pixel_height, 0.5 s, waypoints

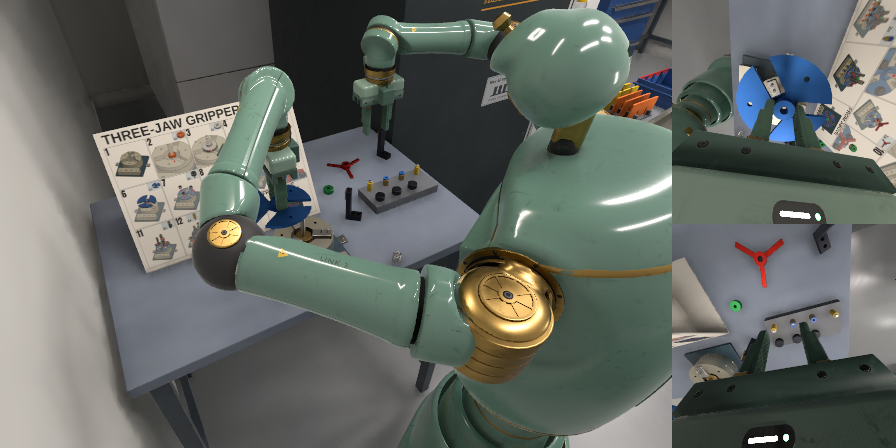R 98 512 931, 0 100 0, 89 0 45, 43. L -112 502 636, 0 100 -1, -45 1 89, 27. Base. Camera 685, 0 67 75, 100 0 0

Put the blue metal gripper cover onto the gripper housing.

R375126173 L300202150500510500474 B500500500
